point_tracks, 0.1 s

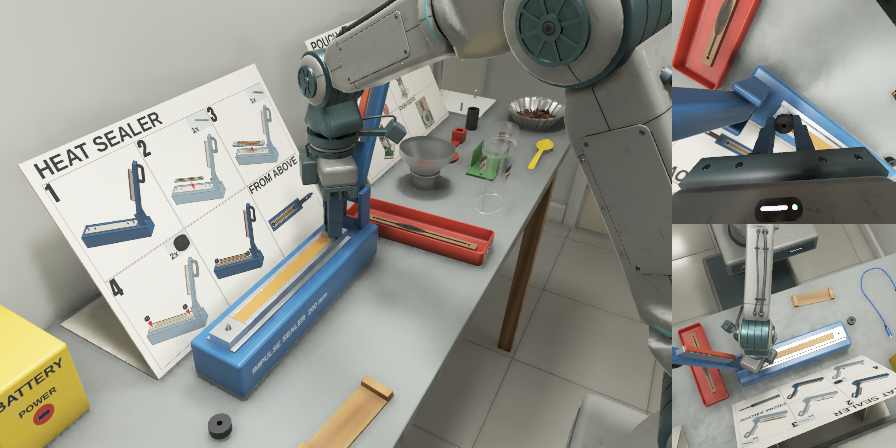R -5 -2 815, 0 83 56, 19 55 -82, 24. Camera 544, 0 -83 -55
0: (331.5, 149.1, 0.749)
1: (329.0, 214.1, 0.833)
2: (334.6, 230.2, 0.797)

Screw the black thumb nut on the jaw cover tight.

0: (331.5, 149.5, 0.748)
1: (323.4, 213.8, 0.834)
2: (340.4, 231.6, 0.795)
